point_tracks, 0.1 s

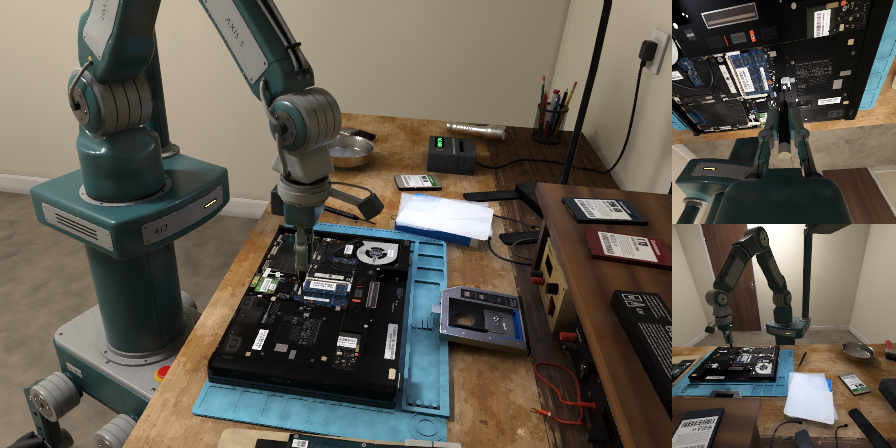R -44 48 760, -3 87 50, -26 47 -84, 9. Camera 540, 3 -87 -49
0: (303.7, 179.6, 0.700)
1: (306.3, 252.0, 0.772)
2: (300.0, 263.0, 0.747)

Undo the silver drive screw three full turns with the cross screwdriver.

0: (303.6, 180.1, 0.700)
1: (305.3, 254.1, 0.768)
2: (300.9, 261.7, 0.751)
